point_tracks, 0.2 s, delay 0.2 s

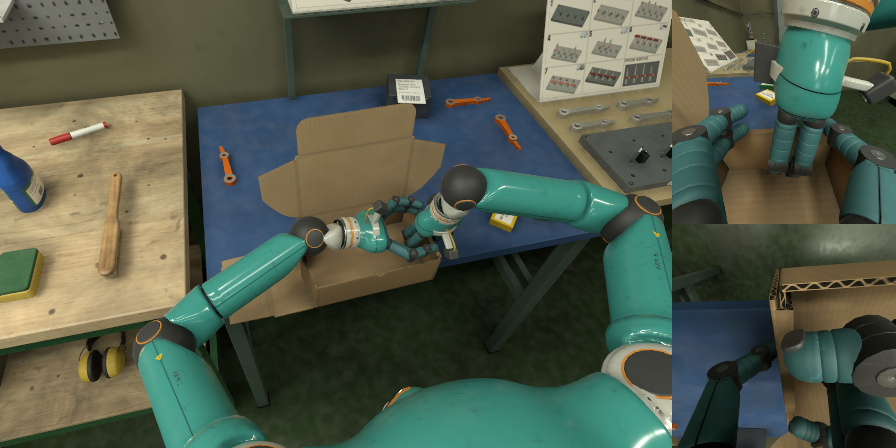R 184 39 896, -9 42 90, -96 19 -19, 9, tips 0 -10 144, 12 16 146, -12 16 148. L 172 7 841, 94 -6 34, 24 82 -52, 79, tips 0 48 145, 12 -47 147, -12 -48 146. Base. Camera 1608, 3 -63 -78
0: (439.7, 216.8, 0.788)
1: (428.1, 240.0, 0.899)
2: (415.4, 242.7, 0.894)
3: (0.000, -0.010, 0.144)
4: (0.012, 0.016, 0.146)
5: (-0.012, 0.016, 0.148)
10: (366.3, 230.6, 0.801)
11: (430.3, 247.4, 0.816)
12: (413.1, 206.6, 0.867)
13: (0.000, 0.048, 0.145)
14: (0.012, -0.047, 0.147)
15: (-0.012, -0.048, 0.146)
base: (0.000, 0.000, 0.000)

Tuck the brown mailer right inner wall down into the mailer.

0: (445.4, 198.7, 0.744)
1: (441.5, 226.4, 0.856)
2: (411.5, 232.7, 0.843)
3: (0.000, -0.033, 0.145)
4: (0.012, 0.036, 0.146)
5: (-0.012, 0.034, 0.146)
10: (329.2, 229.1, 0.768)
11: (395.1, 243.3, 0.788)
12: (381.8, 207.1, 0.830)
13: (0.000, 0.043, 0.145)
14: (0.012, -0.040, 0.146)
15: (-0.012, -0.040, 0.146)
